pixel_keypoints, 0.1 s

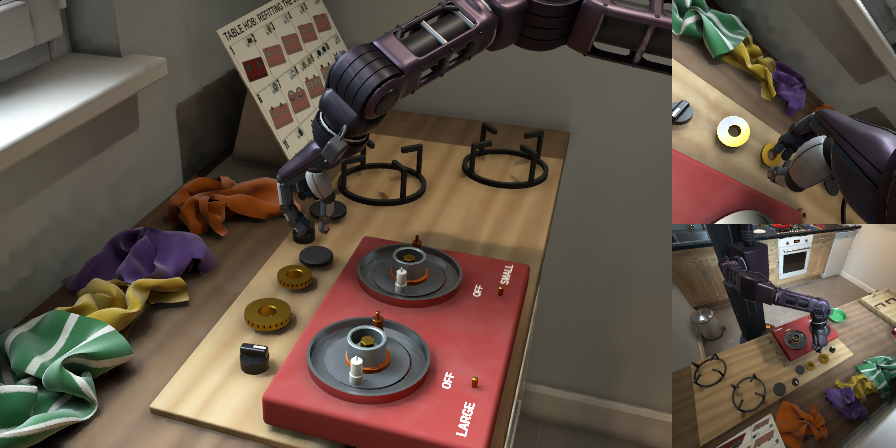R -28 0 929, 17 88 45, -87 -8 48, 15, tips 13 26 104, 20 53 106, 5 54 105, -8 34 55, -18 32 50. Base. Camera 586, 0 -87 -49

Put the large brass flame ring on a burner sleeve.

R455361496488499496459496497t500497500i500503500m500502500r500500500l500500500 B500500500
